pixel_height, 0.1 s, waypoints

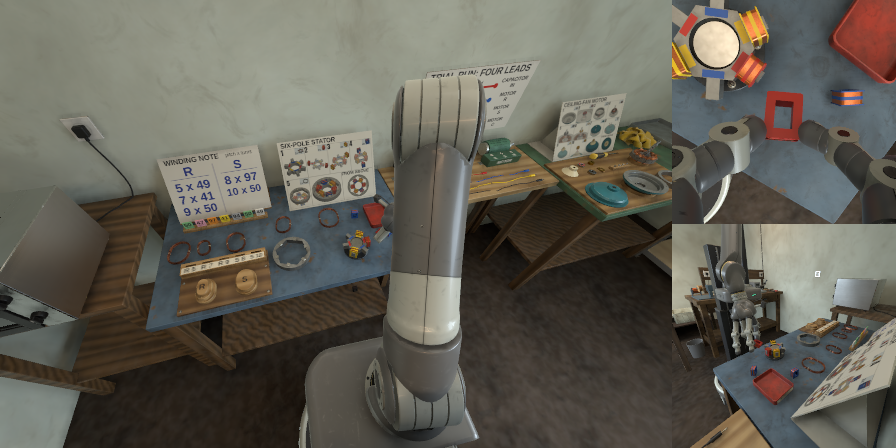R 182 750 588, -15 95 26, 69 -9 72, 24, tips 0 -26 175, 30 94 176, 0 21 177, -30 95 176. Base. Camera 870, 0 77 64, 100 0 0

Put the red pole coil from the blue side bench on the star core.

R371230134482470469486t500523491i500500500m500467484r500500500 B500500500
